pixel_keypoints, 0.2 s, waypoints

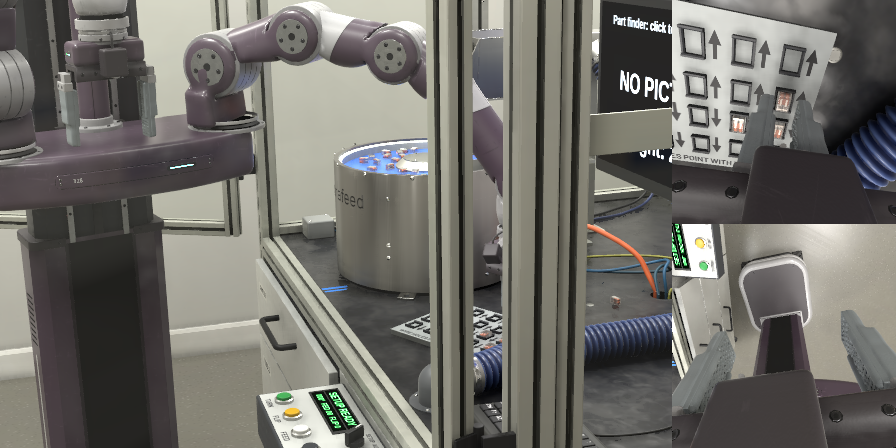R -302 -124 1507, 3 96 27, -88 16 -46, 94. L 290 150 1778, 4 96 27, 68 17 -71, 19. Base. Camera 673, -4 -96 -27

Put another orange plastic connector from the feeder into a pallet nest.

R269227500316354500235369500 L682501496690614496671607496 B500500500
